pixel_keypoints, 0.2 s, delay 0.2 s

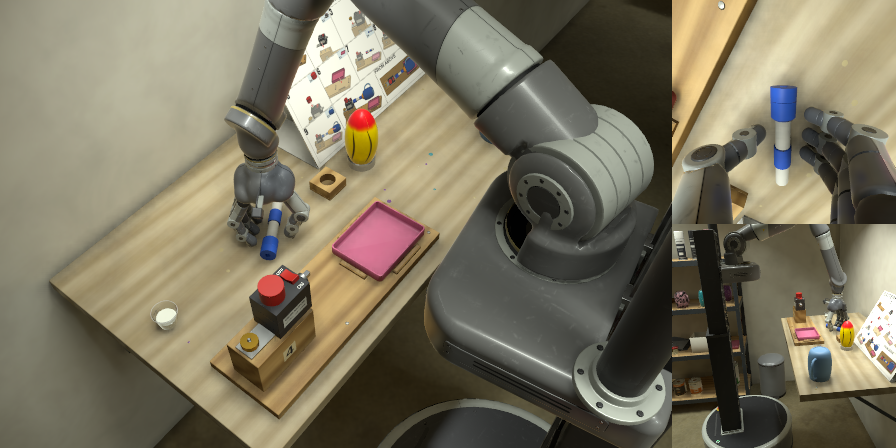R -129 7 1343, 3 67 74, -99 -6 9, 48, tips 0 -37 176, 30 35 178, 0 35 178, -30 35 178. Base. Camera 1056, -3 -64 -77

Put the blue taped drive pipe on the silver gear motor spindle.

R429441500450506501421503500t500509499i500493499m500493499r500495500 B500500500
